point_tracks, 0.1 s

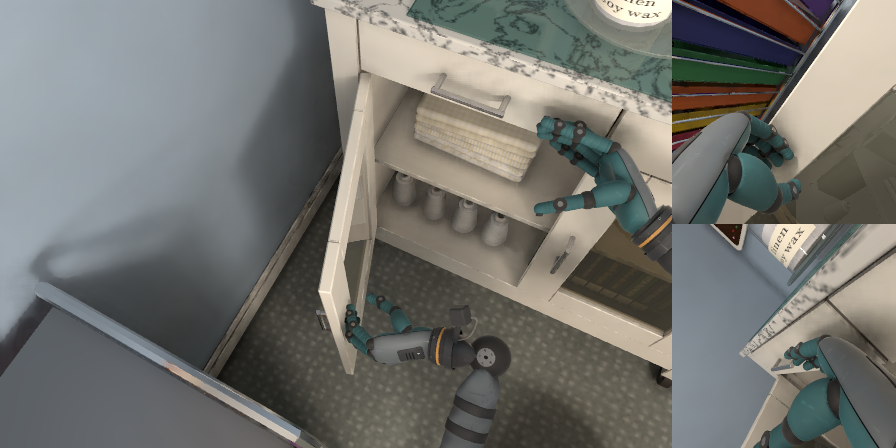R 266 -73 720, -98 -13 15, 17 -94 30, 96, tips 15 -12 123, 21 106 124, 4 106 125, -13 107 122, -28 104 102. L 45 139 960, -48 -54 69, 83 -52 17, 23, tips 15 -28 125, 21 -65 125, 4 -66 126, -12 -66 122, -27 -68 109. Camera 1475, -8 -43 -90
0: (646.8, 176.2, 0.703)
1: (543.2, 207.6, 0.703)
2: (548.6, 124.2, 0.738)
3: (0.015, -0.012, 0.123)
4: (0.021, 0.106, 0.124)
5: (0.004, 0.106, 0.125)
6: (-0.013, 0.107, 0.122)
7: (-0.028, 0.104, 0.102)
10: (402.0, 355.1, 0.877)
11: (372.3, 298.5, 0.964)
12: (351.3, 312.4, 0.956)
13: (0.015, -0.028, 0.125)
14: (0.021, -0.065, 0.125)
15: (0.004, -0.066, 0.126)
16: (-0.012, -0.066, 0.122)
17: (-0.027, -0.068, 0.109)

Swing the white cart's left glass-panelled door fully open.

0: (646.6, 176.3, 0.703)
1: (542.9, 207.7, 0.703)
2: (548.4, 124.3, 0.738)
10: (374.6, 357.6, 0.876)
11: (348.8, 298.2, 0.960)
12: (326.9, 311.5, 0.953)
17: (-0.028, -0.068, 0.109)
